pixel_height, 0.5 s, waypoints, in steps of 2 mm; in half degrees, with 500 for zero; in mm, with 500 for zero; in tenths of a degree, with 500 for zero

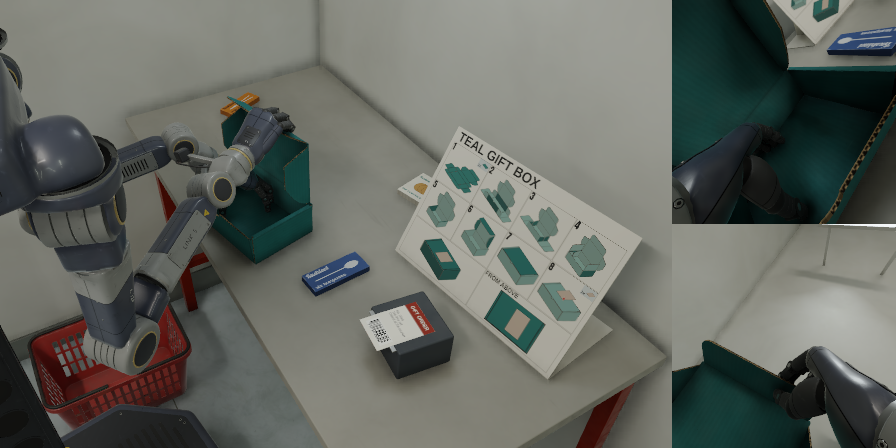R -129 720 1128, 36 49 79, 32 -86 39, 0, tips 18 42 123, 23 55 125, 9 53 126, -12 52 121, -28 56 109. L -212 959 1143, 1 100 1, -95 1 -32, 92, tips 15 7 124, 21 -99 125, 4 -102 124, -12 -99 122, -28 -99 105. Base. Camera 1774, 0 66 75, 100 0 0

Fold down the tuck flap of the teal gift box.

R275129521498500501501t496512495i497489496m496486492r500497498l500501500 L244215400499501501496t501498501i500502501m500503501r500500500l500500500 B500500500
